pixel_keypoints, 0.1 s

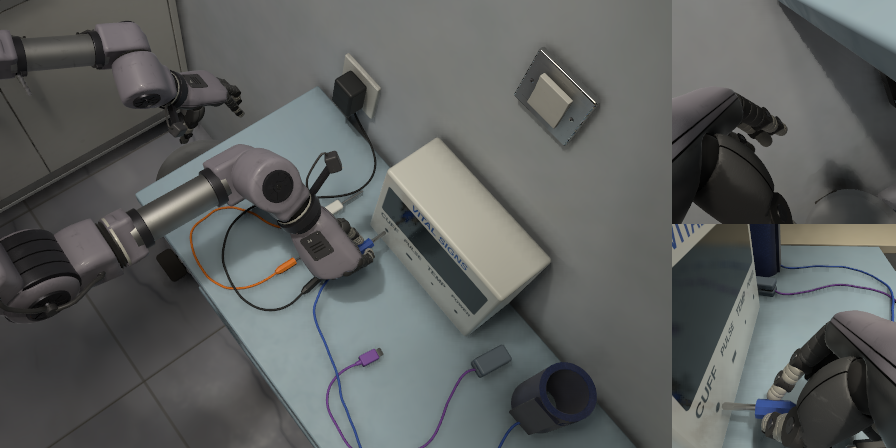R 39 38 1064, 39 6 92, 42 88 -24, 3, tips 16 33 124, 21 56 126, 5 45 63, -12 43 55, -28 40 51. L -235 -190 1296, -9 41 91, -79 53 -31, 96, tips 15 12 123, 26 -105 124, 5 -106 125, -16 -106 122, -40 -102 103. Camera 1855, 9 -41 -91

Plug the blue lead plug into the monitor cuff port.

R495530501523526500528541501t504519493i499481492m500500500r500500500l500499501 L370292500
